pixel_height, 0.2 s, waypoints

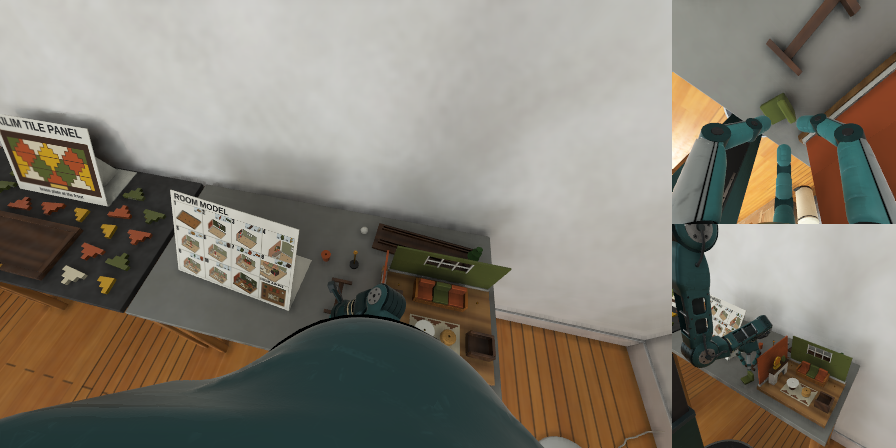R 34 821 193, 0 100 0, 100 0 -2, 36, tips 0 -27 152, 23 13 152, -23 13 152. Base. Camera 922, 0 83 55, 100 0 0

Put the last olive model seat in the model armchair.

R347331076500500500501i499500500m500500500 B500500500
